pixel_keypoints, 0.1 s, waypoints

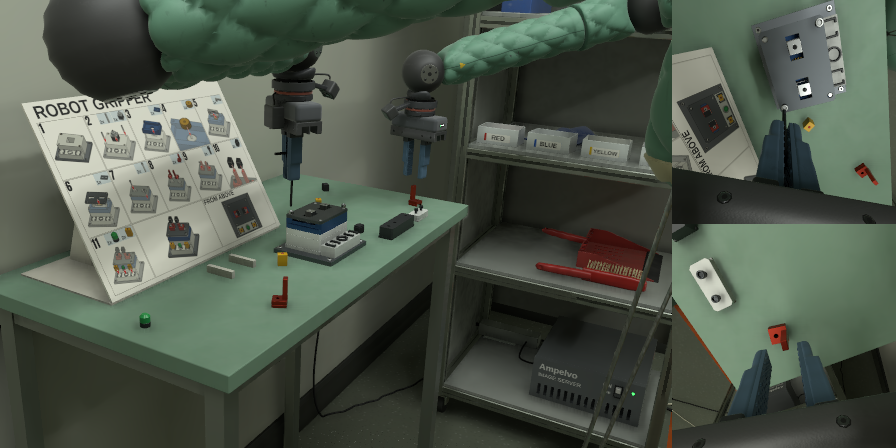R 169 -113 1467, -4 95 31, -76 -23 60, 26. L -74 -87 1146, -4 95 31, 53 29 -80, 3. Base. Camera 1224, 4 -95 -32

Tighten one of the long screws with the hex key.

R582336500 L457314500460423504452420496 B500500500
